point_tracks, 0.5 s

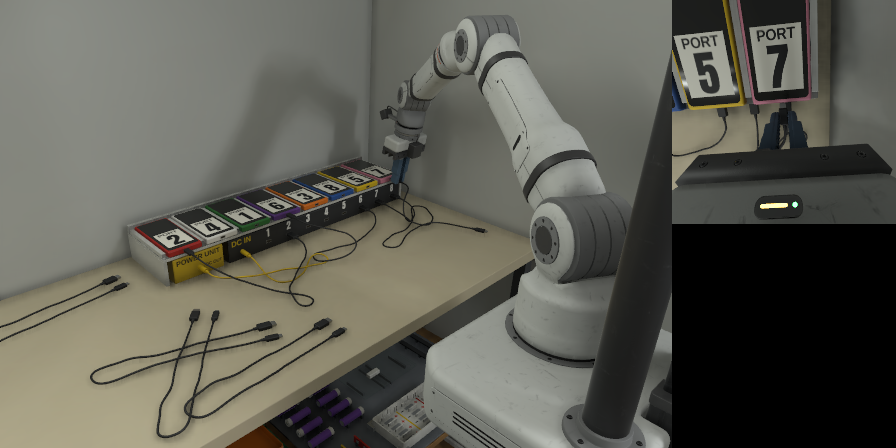R 162 -122 1476, -12 83 54, 74 -28 61, 11. Base. Camera 600, 0 -90 -43
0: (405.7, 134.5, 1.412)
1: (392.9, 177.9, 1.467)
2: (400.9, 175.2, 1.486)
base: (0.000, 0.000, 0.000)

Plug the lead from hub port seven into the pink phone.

0: (404.5, 133.8, 1.415)
1: (393.2, 176.7, 1.473)
2: (398.4, 174.9, 1.485)
